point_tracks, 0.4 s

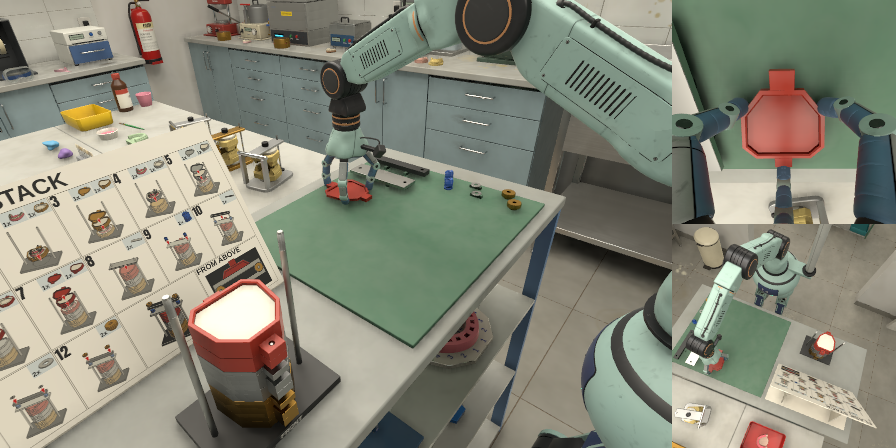R 30 -82 972, 5 84 53, -95 20 -23, 93, tips 0 -49 146, 41 22 146, -59 33 148. Base. Camera 476, -5 -84 -53
0: (345.9, 138.7, 0.908)
1: (370.4, 183.4, 0.985)
2: (324.7, 192.2, 0.959)
3: (0.000, -0.049, 0.146)
4: (0.041, 0.022, 0.146)
5: (-0.059, 0.033, 0.148)
base: (0.000, 0.000, 0.000)

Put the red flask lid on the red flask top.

0: (342.4, 121.5, 0.858)
1: (365.4, 170.4, 0.934)
2: (323.6, 178.3, 0.912)
3: (0.000, -0.019, 0.139)
4: (0.000, 0.000, 0.129)
5: (-0.011, 0.007, 0.141)
